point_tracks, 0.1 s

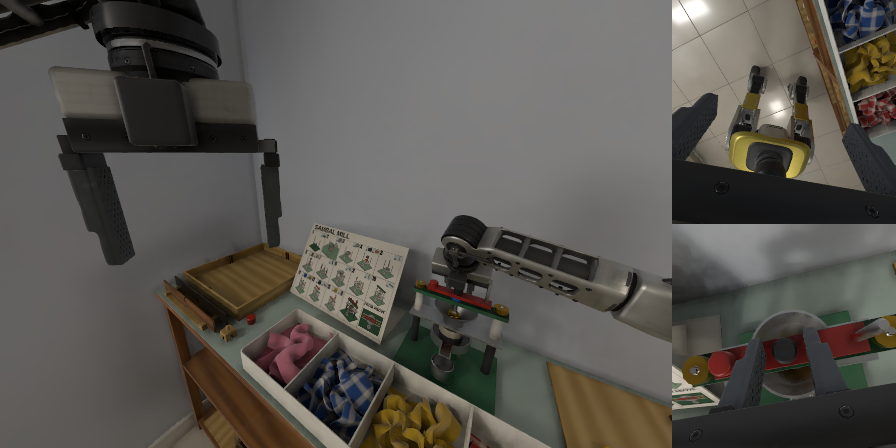R 307 156 557, 34 64 69, 81 18 -56, 34. L -119 13 199, 0 95 30, 96 -9 28, 110. Base. Camera 1387, 0 -95 -30
0: (460.4, 260.2, 0.475)
1: (446.4, 282.0, 0.573)
2: (470.8, 289.3, 0.542)
10: (171.6, 83.9, 0.163)
11: (276.6, 230.9, 0.217)
12: (110.5, 246.8, 0.180)
base: (0.000, 0.000, 0.000)

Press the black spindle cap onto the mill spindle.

0: (460.3, 260.2, 0.476)
1: (446.0, 282.2, 0.574)
2: (471.0, 289.6, 0.542)
10: (171.5, 84.1, 0.163)
11: (276.5, 231.0, 0.217)
12: (110.5, 246.9, 0.180)
